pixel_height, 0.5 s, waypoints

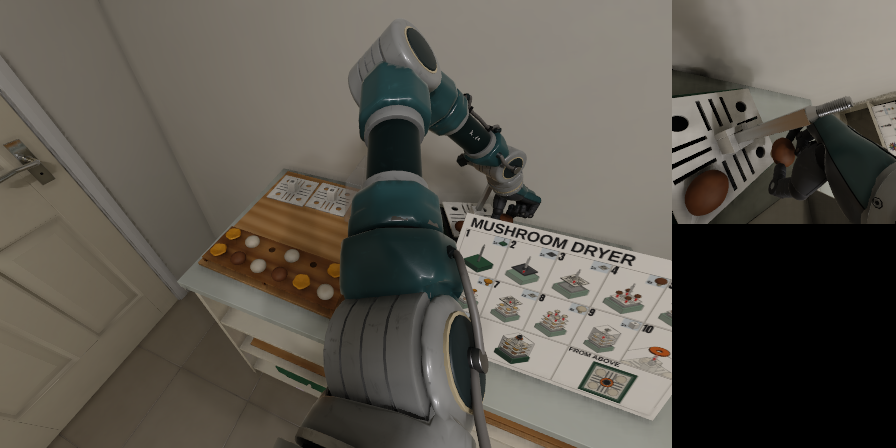R 440 483 484, 10 97 -22, 90 1 44, 22, tips 17 21 106, 17 72 108, 6 44 66, -10 42 58, -21 40 53. Base. Head -68 45. Camera 613, 0 71 70, 100 0 0

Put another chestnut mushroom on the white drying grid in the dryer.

R500223121500500500486t500504499i500495499m500500499r500500500l500500500 B500500500 E501500
